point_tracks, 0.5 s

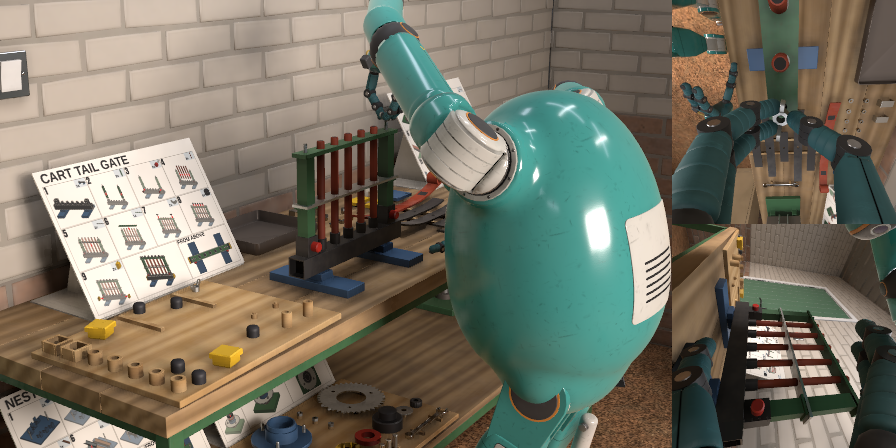R 235 -15 2076, -75 -3 -66, 28 -92 -28, 126, tips 0 -75 146, 12 74 147, -12 74 147. L 106 -241 2106, 0 96 28, -76 -18 62, 6, tips 0 11 145, 12 -11 147, -12 -12 147. Base. Camera 1523, -1 -96 -28
0: (481.7, 217.8, 2.155)
1: (434.4, 247.4, 2.097)
2: (455.5, 184.3, 2.055)
3: (0.000, -0.075, 0.146)
4: (0.012, 0.074, 0.147)
5: (-0.012, 0.074, 0.147)
10: (384.7, 55.7, 2.072)
11: (379.5, 111.0, 2.114)
12: (388.9, 112.2, 2.098)
13: (0.000, 0.011, 0.145)
14: (0.012, -0.011, 0.147)
15: (-0.012, -0.012, 0.147)
base: (0.000, 0.000, 0.000)

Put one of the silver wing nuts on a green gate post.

10: (384.7, 57.3, 2.074)
11: (380.5, 112.6, 2.113)
12: (387.8, 113.6, 2.101)
13: (0.000, 0.004, 0.142)
14: (0.012, -0.008, 0.145)
15: (-0.012, -0.005, 0.144)
